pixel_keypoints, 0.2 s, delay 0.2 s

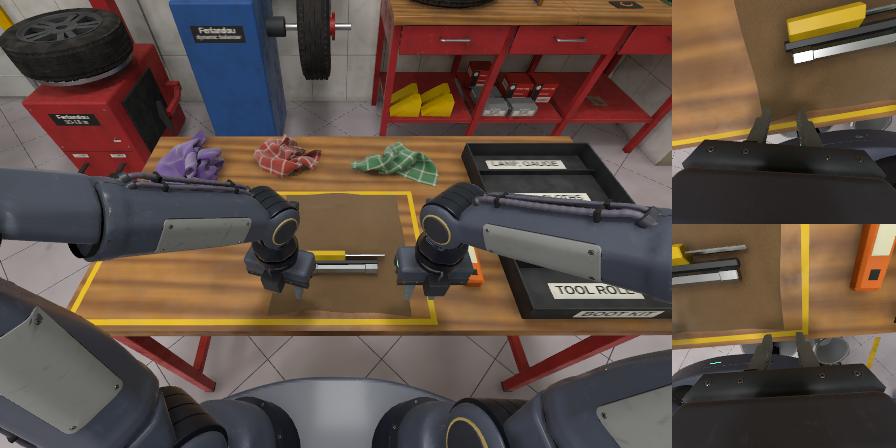R 154 126 579, 0 62 79, 100 0 0, 33. L -94 127 613, 0 61 79, 96 21 -17, 37. Base. Head 0 52. Camera 617, 0 -61 -79

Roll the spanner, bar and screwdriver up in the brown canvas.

R579565559553611549580611550 L432563491456609500430610486 B500500500
